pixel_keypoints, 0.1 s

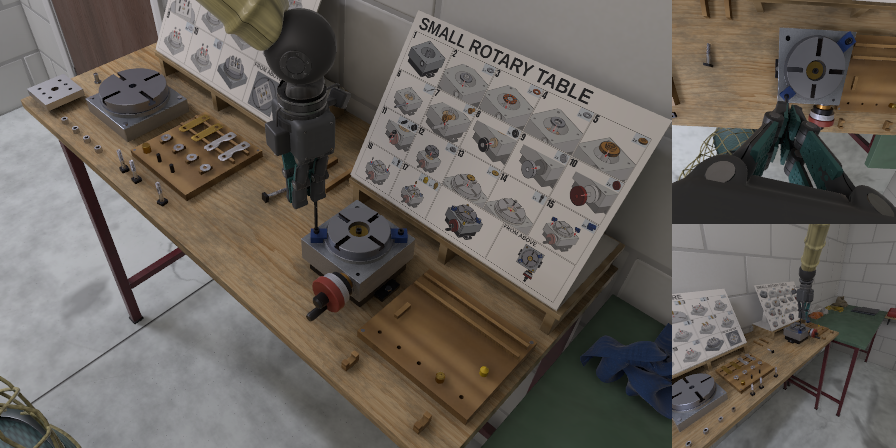R -44 -49 892, -1 70 72, 52 61 -60, 4. Base. Camera 1650, 0 -70 -71

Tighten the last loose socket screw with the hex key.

R470351497466447494476456500 B500500500
